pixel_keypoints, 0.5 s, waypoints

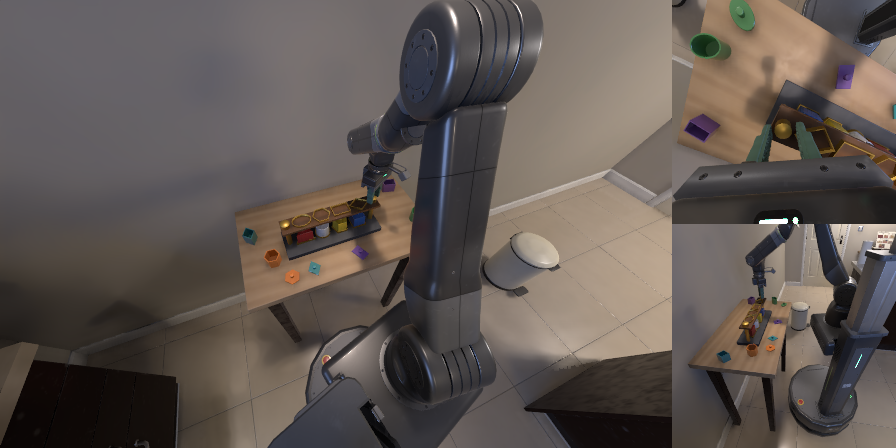R 130 -96 779, 0 61 79, -61 63 -48, 34. Base. Head 54 52. Camera 1519, 0 -61 -79

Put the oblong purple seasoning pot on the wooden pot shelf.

R545399490542436494538451488 B500500500
